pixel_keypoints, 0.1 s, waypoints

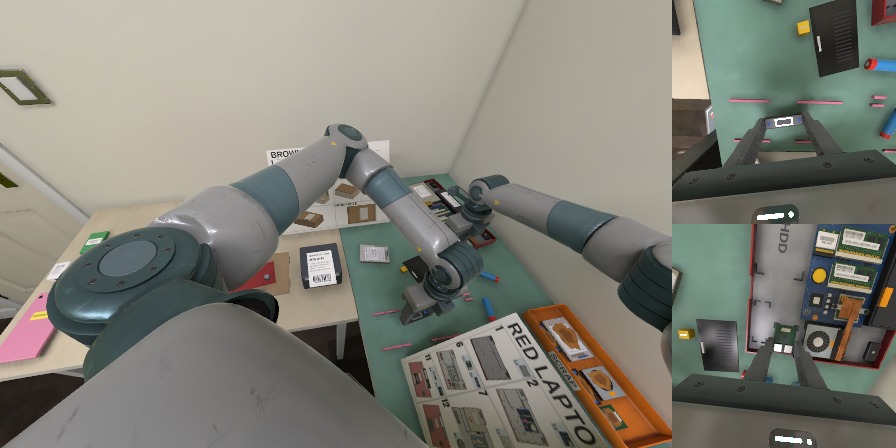R 390 84 763, 1 66 75, 94 -26 22, 38. L 218 245 605, 0 66 75, 95 -25 21, 69. Base. Head 40 49. Camera 660, 0 -66 -75

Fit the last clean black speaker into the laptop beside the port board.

R629496484607535486621528486 L596596498594621493568630504 B500500500 E499500
